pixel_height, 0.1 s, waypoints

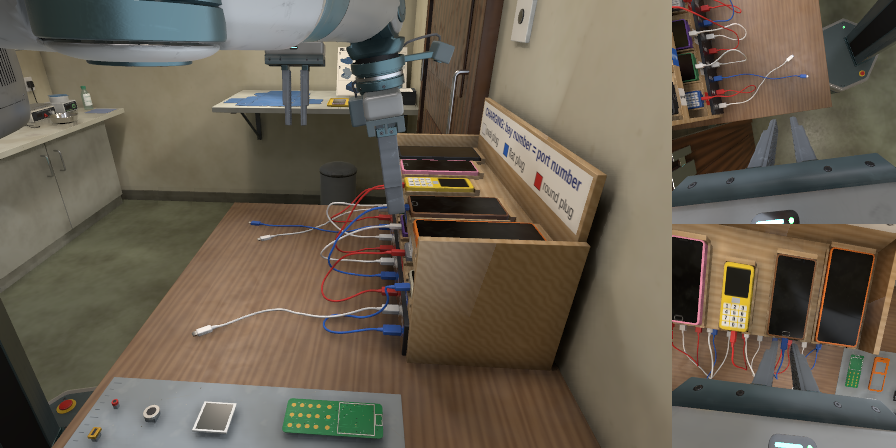R 88 244 562, 18 98 -1, -8 0 -100, 23. L -92 207 945, -2 98 -21, -100 0 8, 24. Camera 416, 0 45 89, 100 0 0

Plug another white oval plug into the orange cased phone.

R391193183500500501504 L295119209
